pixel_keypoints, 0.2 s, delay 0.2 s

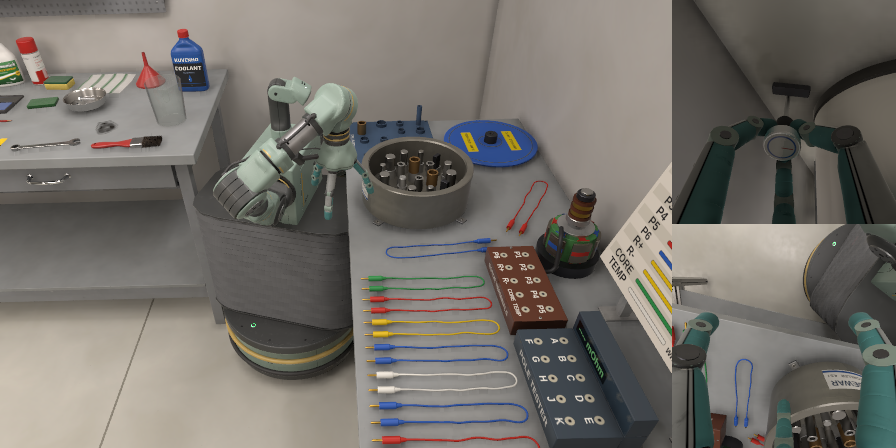R 4 -73 1244, 2 78 63, 27 -61 75, 142, tips 0 -82 147, 71 41 147, -71 41 147. L 4 -20 2565, -37 53 76, 16 84 -51, 15, tips 0 16 145, 15 -8 145, -12 -7 144. Base. Camera 1707, -2 -78 -63

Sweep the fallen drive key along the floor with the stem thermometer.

R500390500491483500509427500i500500500 L511473499501495501501490498t501477487i473519478m524516482 B500500500
